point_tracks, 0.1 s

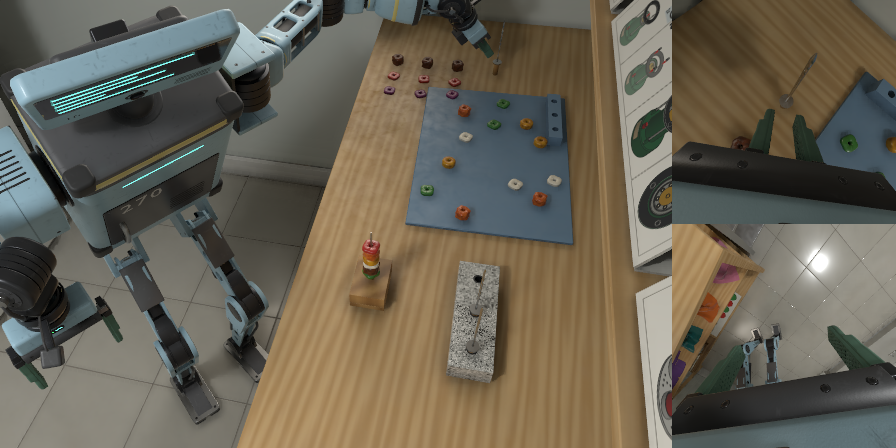R -385 198 925, 4 65 76, -78 50 -38, 110. L 401 -468 1654, 58 39 72, 30 72 -63, 26. Base. Camera 1055, -4 -65 -76
0: (45.6, 311.4, 0.834)
1: (117.3, 330.6, 0.949)
2: (35.6, 380.9, 0.900)
10: (465.4, 20.3, 1.568)
11: (488.6, 52.8, 1.639)
12: (480.9, 43.6, 1.668)
base: (0.000, 0.000, 0.000)

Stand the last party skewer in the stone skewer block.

0: (45.7, 311.4, 0.834)
1: (117.4, 330.7, 0.950)
2: (35.7, 380.9, 0.900)
10: (466.1, 21.0, 1.569)
11: (489.2, 53.4, 1.641)
12: (481.5, 44.2, 1.670)
